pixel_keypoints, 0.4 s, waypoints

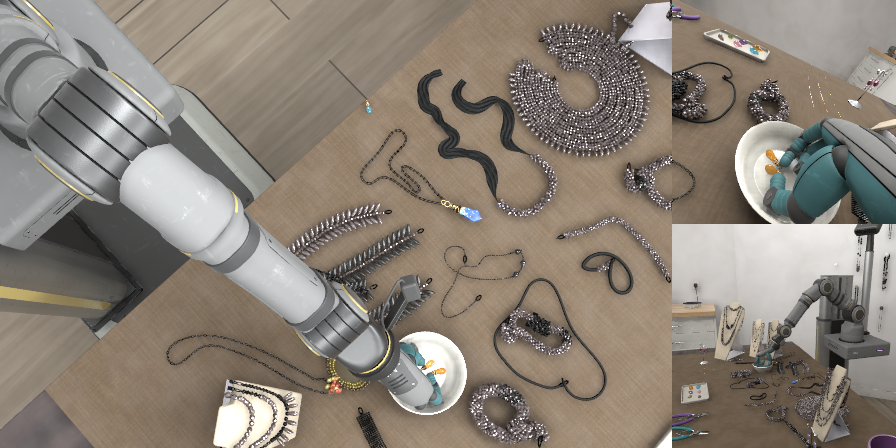R 112 182 950, 30 -2 95, 47 87 -13, 3, tips 14 28 91, 15 51 92, 6 37 61. Camera 974, 0 -15 -99

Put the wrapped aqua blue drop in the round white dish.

R568736444584686451596716450t500500500i500500500m500500500
